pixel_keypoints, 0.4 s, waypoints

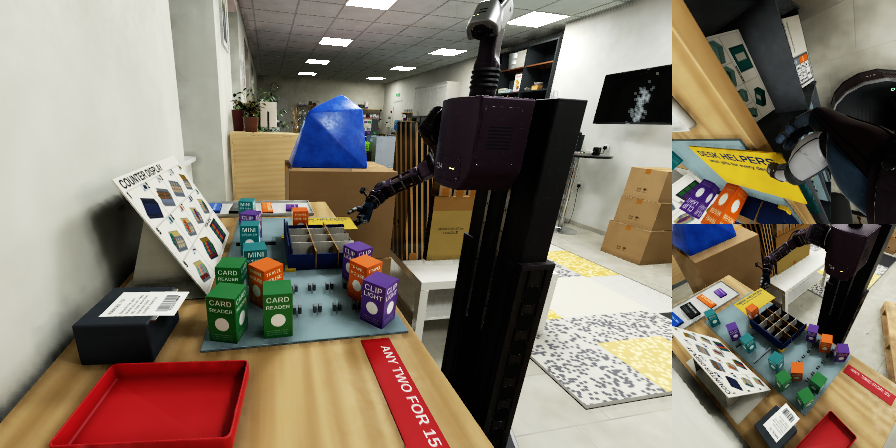R 56 -26 1333, -77 17 -62, -4 95 30, 26, tips 13 20 104, 20 59 105, 5 58 105, -8 34 55, -18 33 50. Base. Camera 386, 4 -95 -30

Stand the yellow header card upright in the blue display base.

R530484491509480489508500492t500501500i500501500m500499500r500500500l500500499 B500500500
